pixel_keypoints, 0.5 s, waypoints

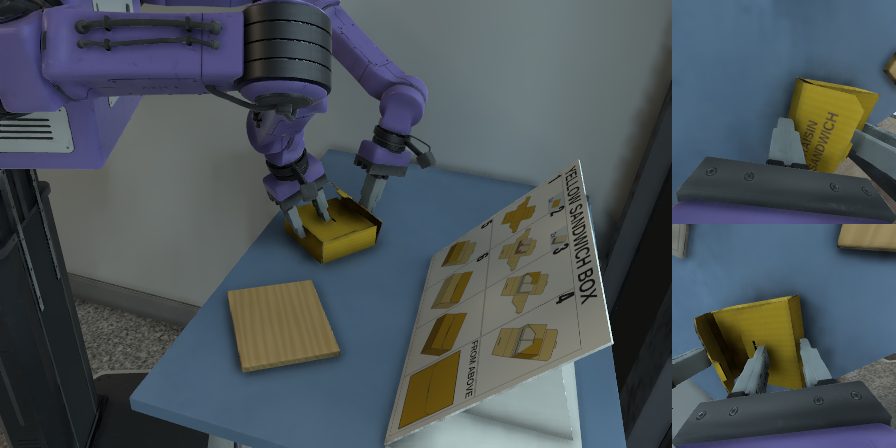R -47 -5 1028, 23 70 67, -79 54 -29, 44. L 59 -36 1093, -30 89 35, -76 -1 -65, 0. Base. Camera 592, 5 -85 -53

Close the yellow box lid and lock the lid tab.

R456420502488483500461509502 L563372511540459511547459511 B500500500
